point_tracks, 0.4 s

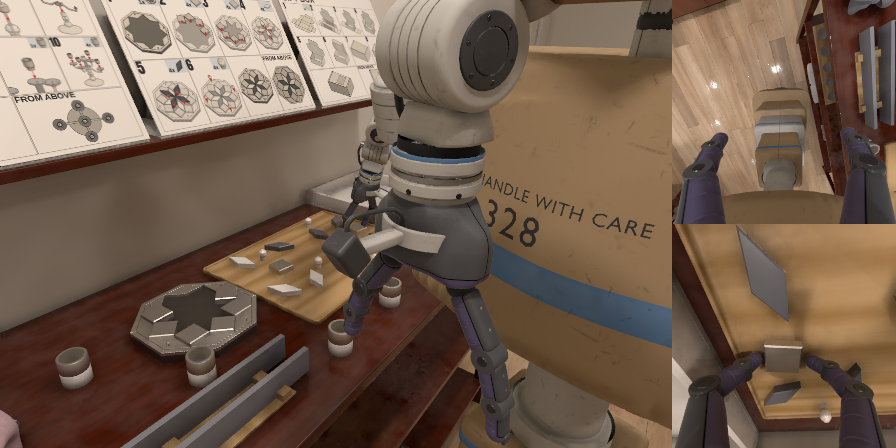R 56 5 1224, -20 81 55, -70 28 -66, 50, tips 0 -34 146, 0 33 147. L 64 113 354, -1 92 40, -64 -31 70, 126, tips 0 75 146, 0 -74 147. Base. Camera 1276, 1 -92 -40
0: (365.6, 187.6, 1.157)
1: (363.8, 221.2, 1.247)
2: (346.7, 228.3, 1.201)
3: (0.000, -0.034, 0.146)
4: (0.000, 0.033, 0.147)
10: (428.7, 227.0, 0.306)
11: (353.3, 321.3, 0.405)
12: (496.6, 421.0, 0.303)
13: (0.000, 0.075, 0.146)
14: (0.000, -0.074, 0.147)
base: (0.000, 0.000, 0.000)

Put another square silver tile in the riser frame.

0: (366.0, 187.9, 1.157)
1: (363.0, 221.9, 1.243)
2: (348.3, 228.0, 1.204)
3: (0.000, -0.029, 0.146)
4: (0.000, 0.028, 0.147)
10: (428.4, 226.9, 0.306)
11: (353.3, 321.3, 0.405)
12: (496.5, 420.7, 0.303)
